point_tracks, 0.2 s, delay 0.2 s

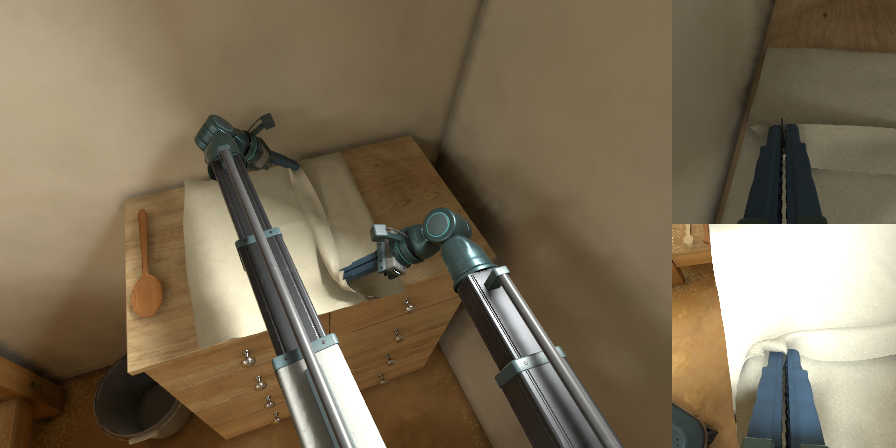R 20 105 806, -72 40 57, 2 -80 60, 2. L -110 -153 1004, 60 14 79, 52 68 -52, 2. Camera 1624, 1 -61 -79
0: (391.2, 253.1, 0.737)
1: (344.6, 278.6, 0.799)
2: (344.7, 269.1, 0.812)
10: (256.9, 150.6, 0.909)
11: (294.4, 166.4, 0.998)
12: (290.3, 161.1, 1.009)

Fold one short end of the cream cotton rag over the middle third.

0: (372.5, 258.8, 0.737)
1: (331.0, 286.2, 0.803)
2: (331.5, 275.9, 0.818)
10: (247.8, 154.5, 0.912)
11: (283.7, 173.2, 1.003)
12: (279.5, 167.5, 1.016)
